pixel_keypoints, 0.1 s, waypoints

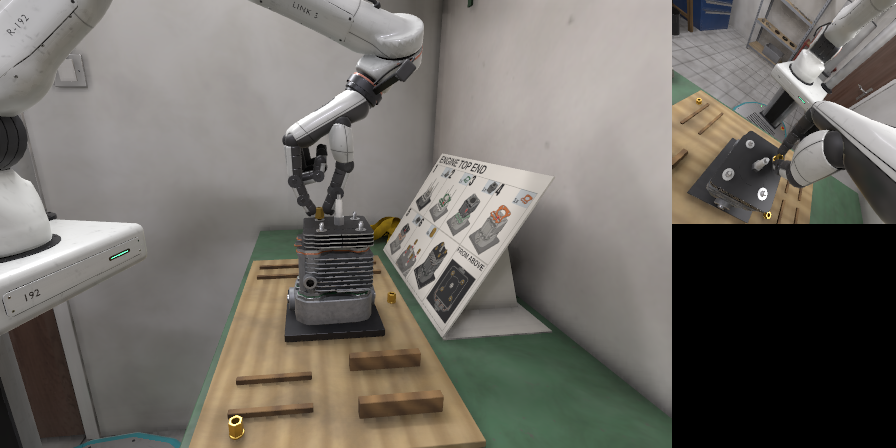R -29 -34 611, 1 96 26, -99 4 -10, 0, tips 21 51 176, 23 81 177, 9 62 95, -14 58 85, -30 58 77. Base. Camera 1144, -1 -96 -28

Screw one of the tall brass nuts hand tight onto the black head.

R480364496489470493476470505t502515495i502487495m500500496r500501496l500501497 B500500500
